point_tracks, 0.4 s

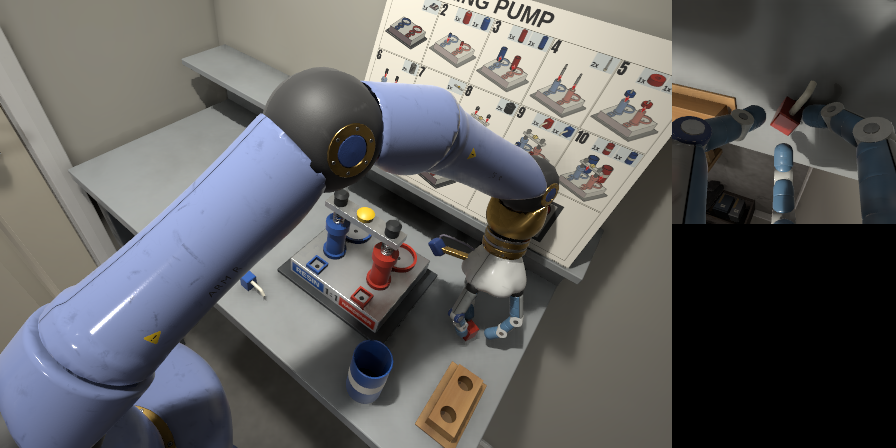R 226 163 635, -9 86 51, 86 -19 47, 36, tips 0 -26 146, 23 13 146, -22 12 147. Base. Camera 589, 8 -68 -73
0: (495.4, 263.6, 0.574)
1: (461.2, 328.2, 0.621)
2: (485.1, 317.7, 0.648)
3: (0.000, -0.026, 0.146)
4: (0.023, 0.013, 0.146)
5: (-0.022, 0.012, 0.147)
base: (0.000, 0.000, 0.000)

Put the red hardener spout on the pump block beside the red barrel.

0: (493.2, 267.4, 0.581)
1: (459.4, 330.9, 0.628)
2: (483.2, 320.4, 0.655)
3: (0.000, -0.025, 0.146)
5: (-0.022, 0.013, 0.147)
